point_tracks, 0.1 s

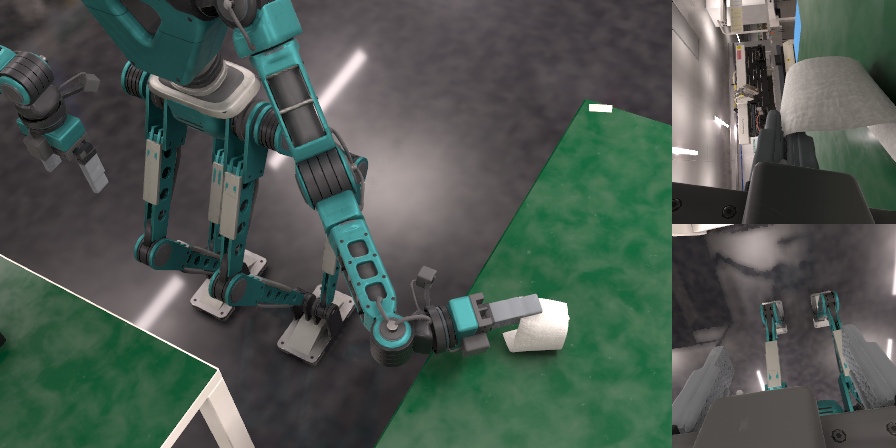R -426 -85 1498, 12 61 79, -84 -35 40, 94. L 281 120 1329, 97 -22 11, -1 41 91, 6. Camera 1980, -12 -61 -79
0: (47.0, 119.6, 1.404)
1: (100.0, 182.4, 1.475)
2: (49.0, 159.3, 1.521)
10: (450.1, 325.0, 1.316)
11: (527.6, 309.1, 1.341)
12: (531.3, 303.1, 1.317)

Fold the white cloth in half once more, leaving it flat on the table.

10: (449.7, 327.8, 1.313)
11: (529.5, 310.6, 1.328)
12: (532.6, 309.8, 1.308)
